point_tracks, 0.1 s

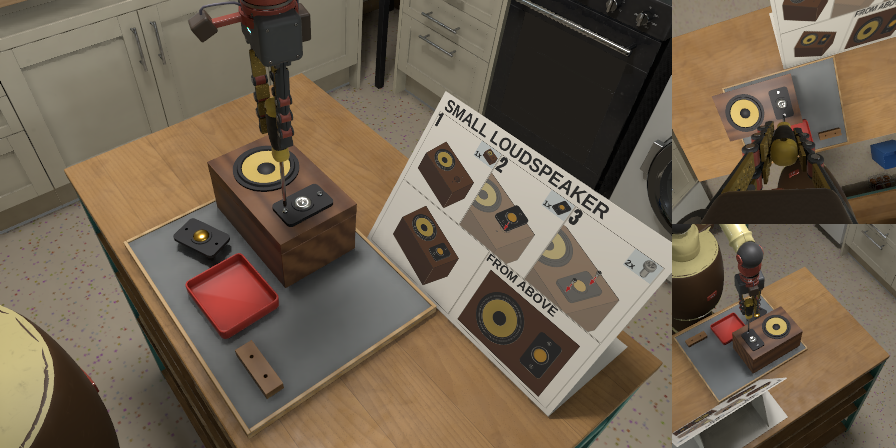R -79 -137 798, 0 68 74, 40 68 -62, 30. Camera 803, 0 -67 -74
0: (271.2, 47.0, 0.710)
1: (272.5, 114.6, 0.814)
2: (284.7, 135.2, 0.782)

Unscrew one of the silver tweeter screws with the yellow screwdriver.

0: (271.0, 48.5, 0.707)
1: (280.9, 117.0, 0.810)
2: (275.6, 135.5, 0.782)
